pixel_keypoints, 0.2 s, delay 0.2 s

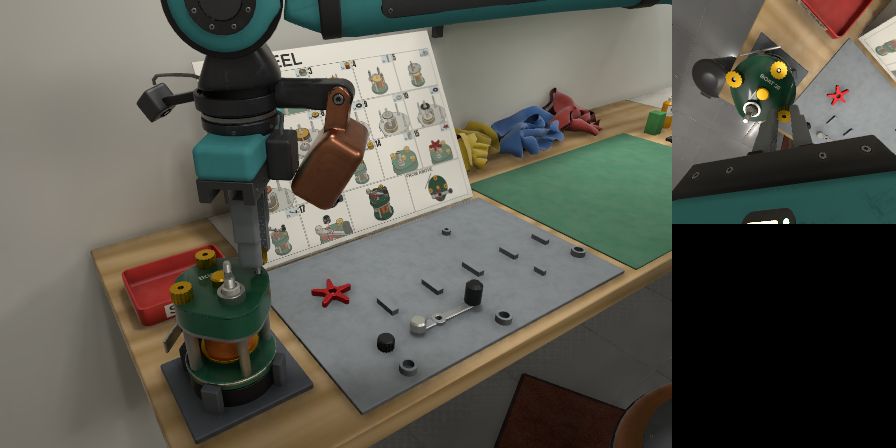R -78 21 492, 2 87 49, 14 -49 86, 19. Camera 409, -2 -87 -49

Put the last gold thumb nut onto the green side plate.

R407371511416561515425534506
